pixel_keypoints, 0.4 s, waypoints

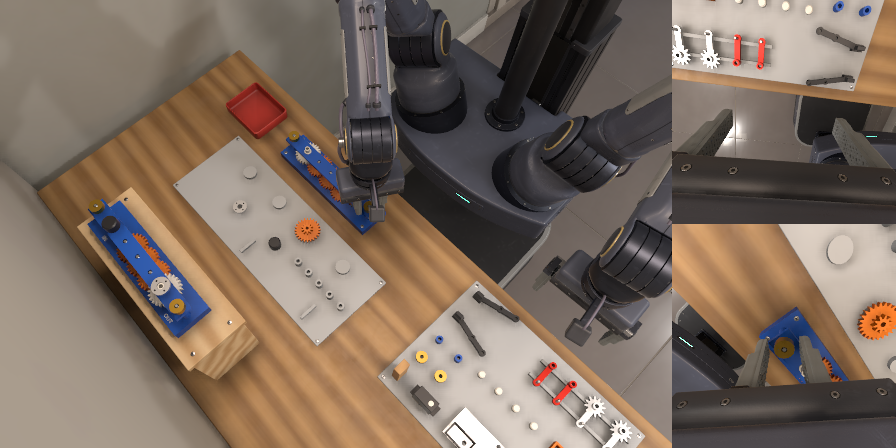R 63 -35 1022, 5 41 91, -98 19 -3, 33. L 360 130 823, 5 40 91, -70 -64 32, 110. Base. Camera 990, -4 -40 -91

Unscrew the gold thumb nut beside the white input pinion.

R532423501544467500520474500 L766591500699584500771671500
